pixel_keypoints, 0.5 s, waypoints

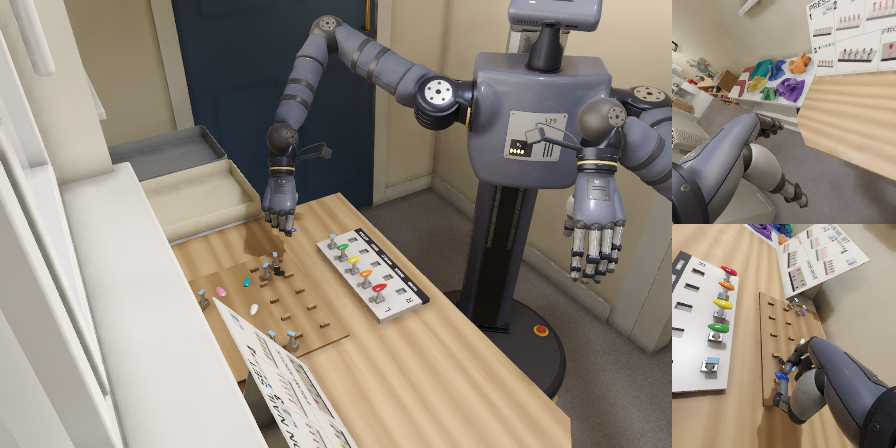R -111 19 1314, 0 81 58, -2 58 -81, 2, tips 18 34 106, 18 58 108, 7 45 64, -10 43 57, -22 41 52. L 402 48 929, 2 80 59, 18 -59 79, 96, tips 15 12 123, 21 -106 124, 4 -106 125, -13 -107 122, -28 -104 102. Base. Camera 873, -2 -80 -59

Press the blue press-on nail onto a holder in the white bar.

R473442504473503502475508507t501504498i501497498m500500500r500500500l501500501 L753452500 B500500500
